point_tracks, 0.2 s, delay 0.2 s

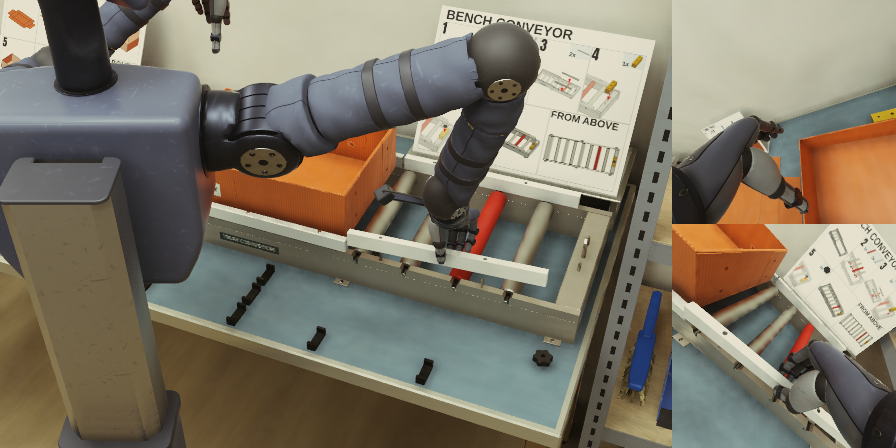R 186 51 1557, 3 80 59, 26 -58 77, 7, tips 15 36 123, 21 59 126, 3 57 125, -12 56 121, -28 54 110. L -221 -363 1691, 2 79 62, -3 62 -78, 96, tips 15 12 123, 21 -106 124, 4 -106 125, -13 -107 122, -28 -104 102. Base. Camera 1132, -2 -78 -62
0: (444.6, 195.5, 1.486)
1: (440.3, 256.7, 1.547)
2: (442.9, 247.3, 1.568)
3: (0.015, 0.036, 0.123)
4: (0.021, 0.059, 0.126)
5: (0.003, 0.057, 0.125)
6: (-0.012, 0.056, 0.121)
7: (-0.028, 0.054, 0.110)
10: (212.1, -29.0, 1.617)
11: (214.7, 45.9, 1.646)
12: (222.5, 18.3, 1.737)
13: (0.015, 0.012, 0.123)
14: (0.021, -0.106, 0.124)
15: (0.004, -0.106, 0.125)
16: (-0.013, -0.107, 0.122)
17: (-0.028, -0.104, 0.102)
base: (0.000, 0.000, 0.000)

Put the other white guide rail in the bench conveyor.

0: (444.8, 196.9, 1.486)
1: (440.4, 256.3, 1.551)
2: (442.4, 249.3, 1.566)
3: (0.014, 0.073, 0.103)
4: (0.019, 0.033, 0.113)
5: (0.005, 0.044, 0.118)
6: (-0.012, 0.048, 0.117)
7: (-0.028, 0.055, 0.110)
10: (212.0, -29.0, 1.617)
11: (214.6, 45.9, 1.646)
12: (222.4, 18.3, 1.737)
